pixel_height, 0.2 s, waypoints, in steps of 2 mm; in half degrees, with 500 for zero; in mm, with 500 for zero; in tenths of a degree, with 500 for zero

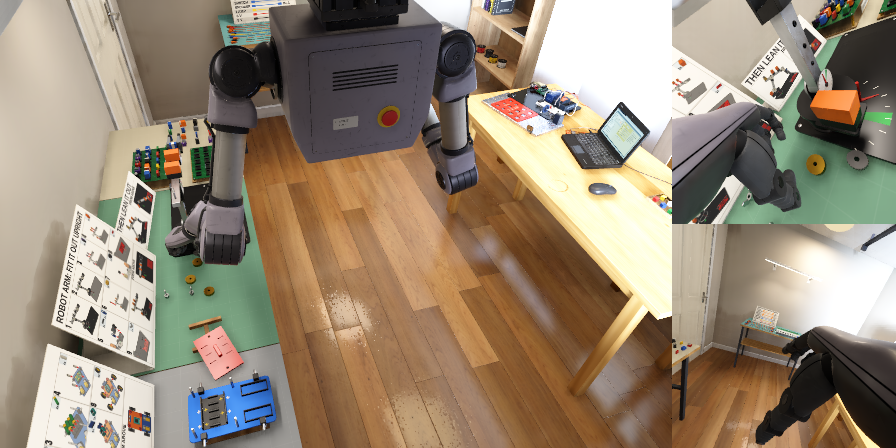R 171 700 1404, -37 86 35, -2 -38 92, 96, tips 15 -12 123, 26 105 124, 5 106 125, -16 106 122, -40 102 103. L -462 1059 986, 0 100 -1, 94 0 -33, 27, tips 15 -17 108, 23 -75 110, 5 -43 74, -11 -40 66, -27 -37 60. Base. Camera 1947, 0 69 73, 100 0 0

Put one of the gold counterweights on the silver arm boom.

R388082623500500500500 L190253440500500500499t500500500i500500501m500501500r500501500l500500500 B500500500
